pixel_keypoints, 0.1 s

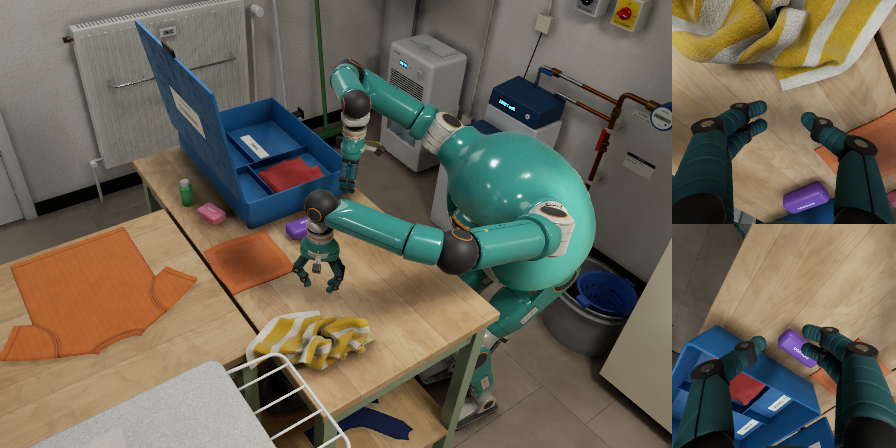R 40 -115 1621, -4 76 65, -24 62 -75, 39, tips 0 -29 146, 12 28 147, -12 27 147. L -41 141 1435, -4 76 64, -99 -11 8, 37, tips 0 28 145, 12 -27 147, -12 -27 147. Base. Camera 1925, 4 -76 -64

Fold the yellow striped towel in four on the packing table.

R516379500516425502511446498t500500500i500500500m500500500 L480535497465589495492590499t500500500i500500500m500500500 B500500500
